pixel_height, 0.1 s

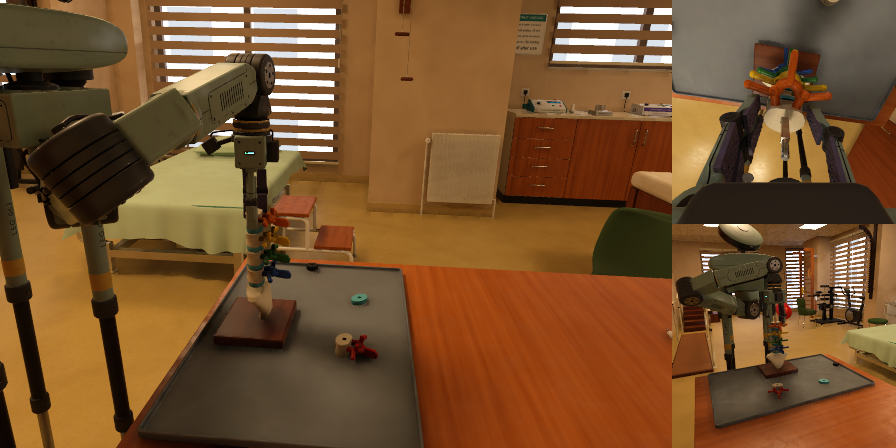R -145 263 835, 0 100 0, 7 0 -100, 54. Base. Camera 501, 1 32 95, 100 -2 0

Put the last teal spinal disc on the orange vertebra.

R253207251 B500500500
